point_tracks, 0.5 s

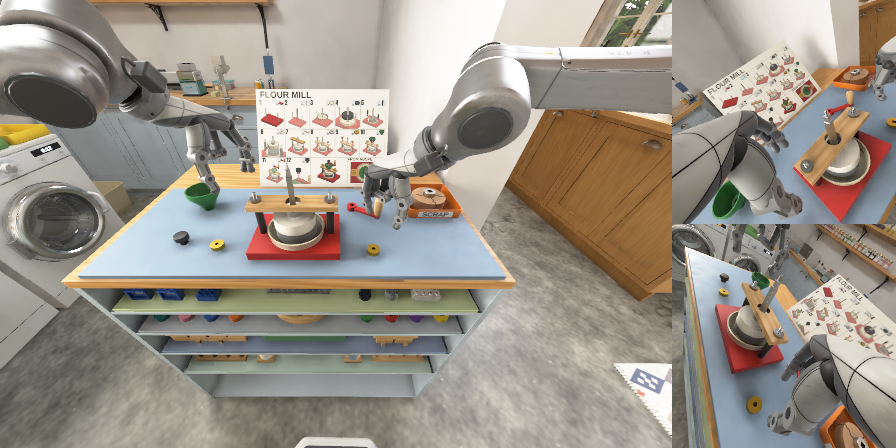R 89 -19 441, 0 77 63, -63 -49 60, 32, tips 13 16 134, 16 80 135, 7 47 80, -11 44 71. L -198 -93 426, 15 79 59, -34 60 -72, 70, tips 12 -8 134, 26 -93 136, 7 -94 135, -11 -43 71. Camera 383, 0 -77 -63
0: (389.2, 154.7, 0.365)
1: (390.2, 219.9, 0.426)
2: (370.4, 207.7, 0.457)
3: (0.013, 0.016, 0.134)
4: (0.016, 0.080, 0.135)
5: (0.007, 0.047, 0.080)
6: (-0.011, 0.044, 0.071)
10: (198.8, 104.3, 0.355)
11: (213.8, 185.3, 0.394)
12: (245.8, 164.2, 0.459)
13: (0.012, -0.008, 0.134)
14: (0.026, -0.093, 0.136)
15: (0.007, -0.094, 0.135)
16: (-0.011, -0.043, 0.071)

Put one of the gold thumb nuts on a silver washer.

0: (383.9, 173.7, 0.386)
1: (384.8, 232.7, 0.448)
2: (367.6, 221.5, 0.476)
3: (0.014, 0.021, 0.134)
4: (0.016, 0.081, 0.135)
5: (0.006, 0.047, 0.081)
6: (-0.011, 0.044, 0.072)
10: (178.6, 116.3, 0.354)
11: (185.0, 194.6, 0.400)
12: (229.4, 175.4, 0.455)
